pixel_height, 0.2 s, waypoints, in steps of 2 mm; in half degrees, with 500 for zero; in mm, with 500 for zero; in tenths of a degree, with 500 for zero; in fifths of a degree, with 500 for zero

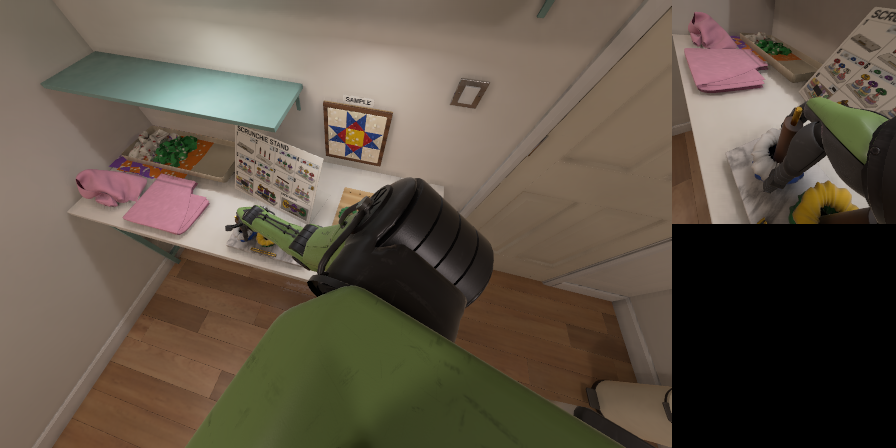R -373 789 436, -33 93 -14, -38 0 92, 83, tips 15 -4 125, 24 93 126, 6 94 125, -10 40 65. Base. Head -58 60. Camera 1613, 0 87 50, 100 0 0

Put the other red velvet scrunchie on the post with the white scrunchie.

R242227412500500500483t500507501i500497501m500497500r500500497 B500500500 E501500
